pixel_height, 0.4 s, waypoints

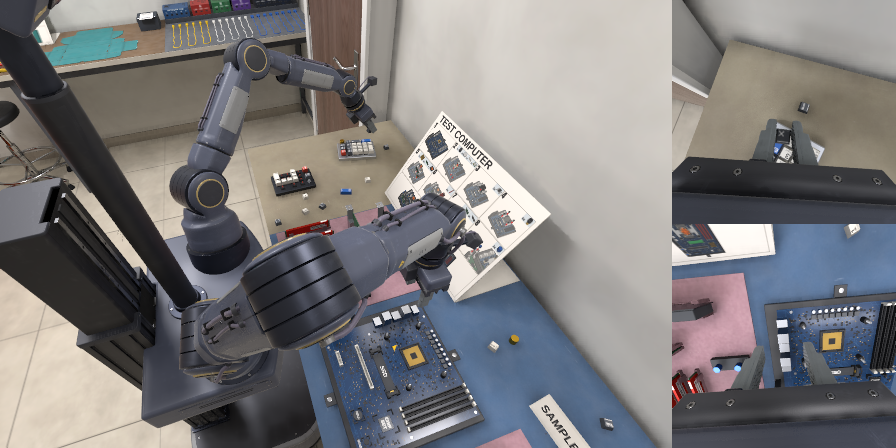R 156 638 384, 0 100 0, 31 0 -95, 47. L 109 685 1081, 46 85 25, 48 0 -88, 18. Base. Camera 770, -2 74 67, 100 2 0

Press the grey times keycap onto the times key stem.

R416289132 L338143086499521500498 B500500500
